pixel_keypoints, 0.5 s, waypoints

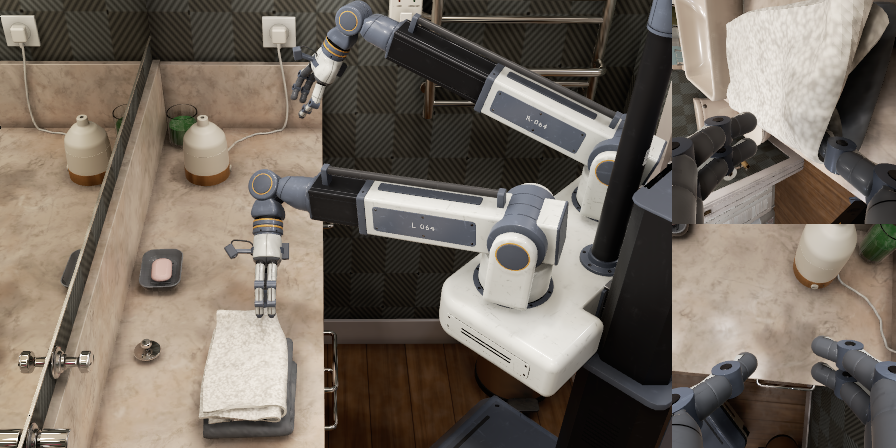R -78 -275 2009, -48 67 57, -17 -70 69, 42, tips 0 -30 145, 12 29 147, -12 29 147. L -133 167 1683, 0 97 -23, -2 23 97, 42, tips 0 30 145, 12 -29 146, -12 -29 146. Camera 1308, 1 -78 -63

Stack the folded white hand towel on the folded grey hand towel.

R490259500467331501463308499t500499500i500500500m500500500 L440539502440633503439626500t500500499i500499500m500500500
